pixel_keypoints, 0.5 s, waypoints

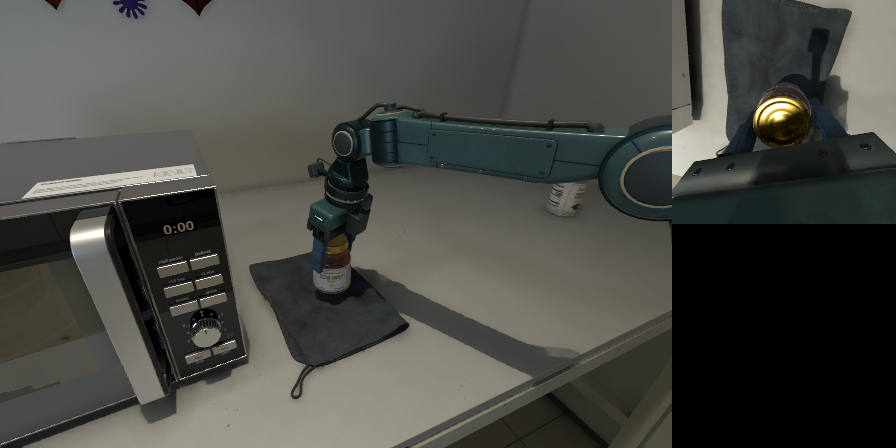R -6 57 575, -16 81 57, 64 -36 68, 69. Camera 406, 0 -89 -46

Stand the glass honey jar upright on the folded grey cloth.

R495468503470565507499537497
